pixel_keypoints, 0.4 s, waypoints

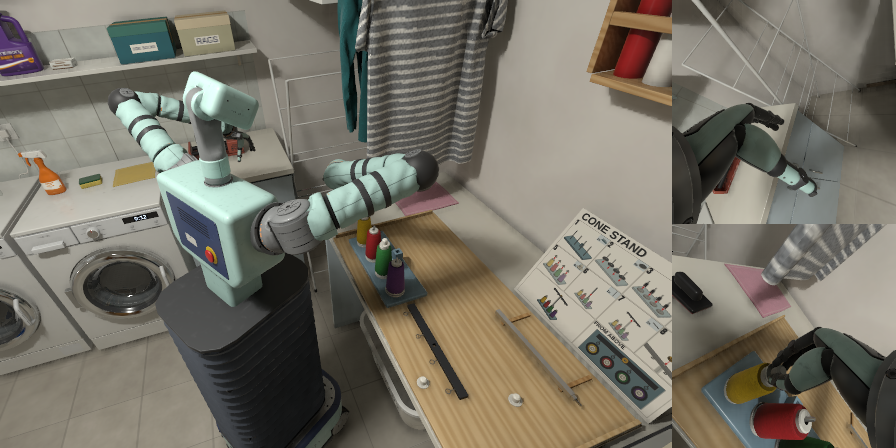R 94 -42 1201, 6 80 60, 86 -34 37, 9, tips 12 27 104, 19 48 105, 5 50 105. L -361 -281 1459, 6 80 60, -37 57 -73, 81, tips 13 10 103, 18 -89 104, 3 -90 105. Base. Camera 861, -6 -80 -60

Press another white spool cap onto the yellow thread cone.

R527438506524486507530482504t501508498i500499500m500497499 L404352500403403500417387500t500500500 B500500501
